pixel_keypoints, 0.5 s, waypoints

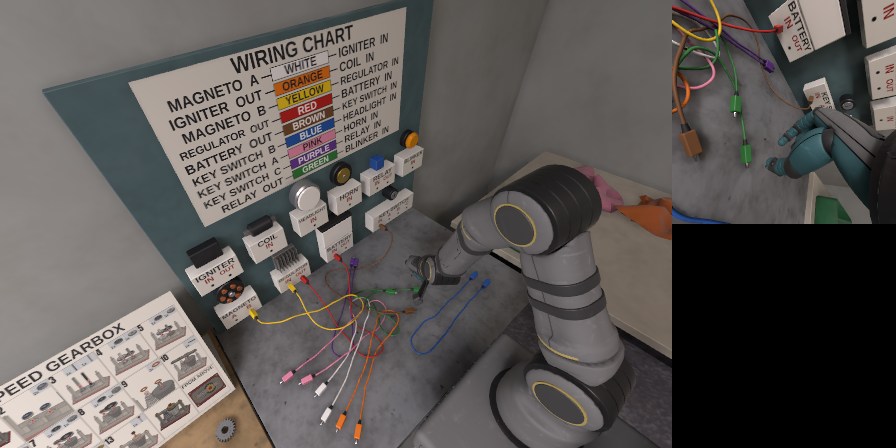R 236 150 863, 36 56 75, -48 -58 66, 12, tips 13 22 105, 12 57 106, 5 36 62. Base. Camera 800, -8 -72 -69

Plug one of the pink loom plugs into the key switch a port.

R531569413530621408524611402t500500500i500500500m500500499
